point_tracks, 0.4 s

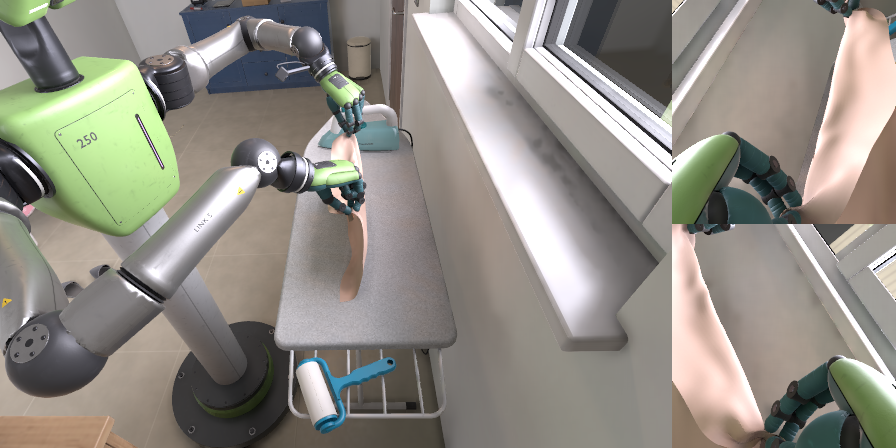R 27 -34 685, 40 66 63, 72 -66 23, 0, tips 15 38 124, 24 53 125, 6 53 125, -10 43 56, -22 42 51. L 32 -237 898, 22 71 67, -66 -40 64, 0, tips 15 -40 123, 23 -54 125, 6 -53 124, -10 -43 56, -22 -42 50. Camera 1547, -8 -72 -69
0: (322.6, 156.5, 0.609)
1: (345.4, 208.5, 0.682)
2: (352.8, 201.8, 0.687)
3: (0.015, 0.038, 0.124)
4: (0.024, 0.053, 0.125)
5: (0.006, 0.053, 0.125)
6: (-0.010, 0.043, 0.056)
7: (-0.022, 0.042, 0.051)
10: (337.4, 83.2, 0.817)
11: (345.1, 128.3, 0.904)
12: (350.5, 130.1, 0.891)
13: (0.015, -0.040, 0.123)
14: (0.023, -0.054, 0.125)
15: (0.006, -0.053, 0.124)
16: (-0.010, -0.043, 0.056)
17: (-0.022, -0.042, 0.050)

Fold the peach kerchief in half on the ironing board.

0: (354.5, 183.0, 0.647)
1: (375.8, 228.8, 0.719)
2: (382.5, 222.1, 0.723)
3: (0.016, 0.046, 0.121)
4: (0.022, 0.050, 0.124)
5: (0.006, 0.049, 0.123)
6: (-0.010, 0.044, 0.055)
7: (-0.021, 0.042, 0.051)
10: (360.3, 106.2, 0.855)
11: (368.3, 147.2, 0.940)
12: (373.7, 148.9, 0.927)
13: (0.016, -0.045, 0.121)
14: (0.023, -0.051, 0.124)
15: (0.006, -0.051, 0.123)
16: (-0.010, -0.043, 0.055)
17: (-0.021, -0.041, 0.051)
